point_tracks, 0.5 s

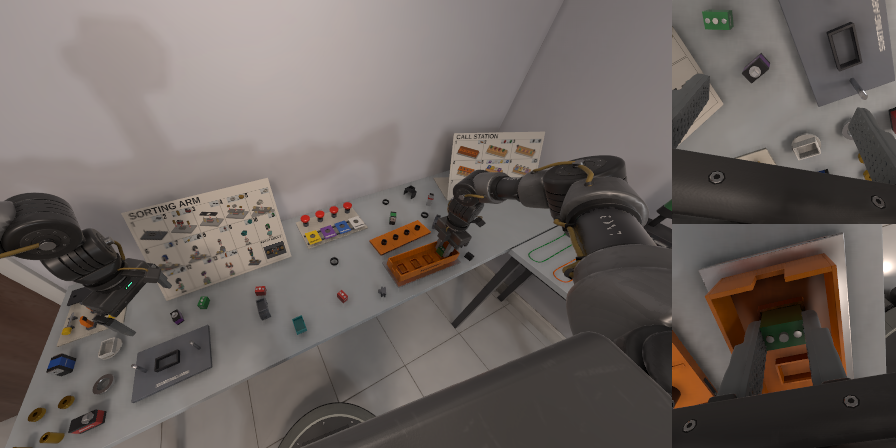R 392 95 841, 0 71 71, 37 66 -65, 29. L -457 200 557, 0 71 71, -18 70 -69, 110. Base. Camera 1456, 0 -70 -71
0: (453.8, 226.1, 0.756)
1: (437.3, 244.0, 0.857)
2: (446.4, 253.8, 0.825)
10: (113.4, 279.0, 0.472)
11: (125.4, 332.7, 0.512)
12: (165.8, 281.9, 0.602)
base: (0.000, 0.000, 0.000)

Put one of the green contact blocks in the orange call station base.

0: (453.3, 227.0, 0.760)
1: (439.4, 247.6, 0.851)
2: (443.1, 251.6, 0.838)
10: (113.4, 279.1, 0.472)
11: (125.3, 332.8, 0.512)
12: (165.8, 281.9, 0.602)
